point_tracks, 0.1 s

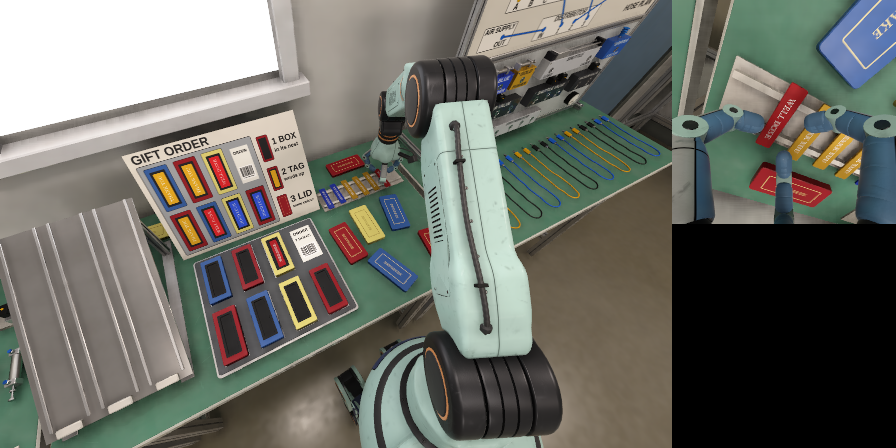R 152 -167 916, 0 56 83, -91 35 -23, 44, tips 0 -30 133, 26 15 132, -26 15 133. Base. Head -28 56. Camera 1516, 0 -56 -83
0: (385.3, 145.3, 0.816)
1: (388.0, 170.7, 0.923)
2: (371.5, 176.5, 0.908)
3: (0.000, -0.030, 0.133)
4: (0.026, 0.015, 0.132)
5: (-0.026, 0.015, 0.133)
base: (0.000, 0.000, 0.000)
head: (-0.490, 0.977)

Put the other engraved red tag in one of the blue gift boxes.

0: (384.8, 147.7, 0.823)
1: (387.7, 172.6, 0.931)
2: (371.2, 178.4, 0.916)
4: (0.026, 0.015, 0.133)
5: (-0.027, 0.015, 0.133)
